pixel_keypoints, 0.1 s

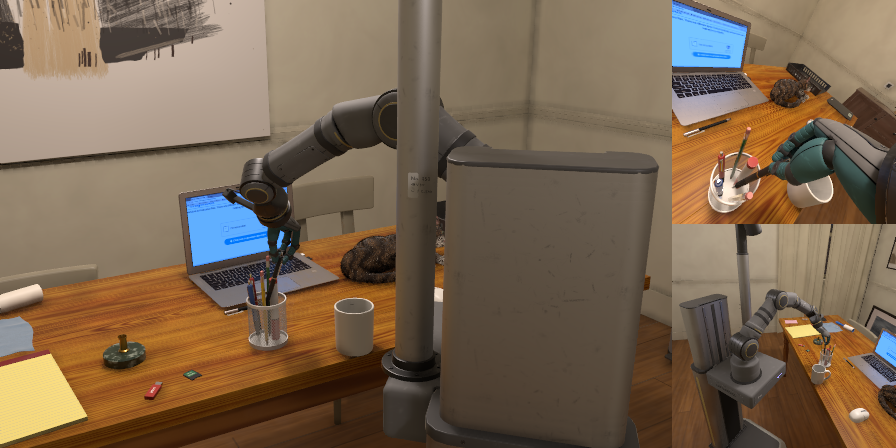R -114 66 1355, -21 89 41, 65 -19 74, 1, tips 14 33 104, 18 45 105, 4 48 106. Camera 658, -2 -95 -30

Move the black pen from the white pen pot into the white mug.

R453437491439521493445519489t500506498i499497499m500495498
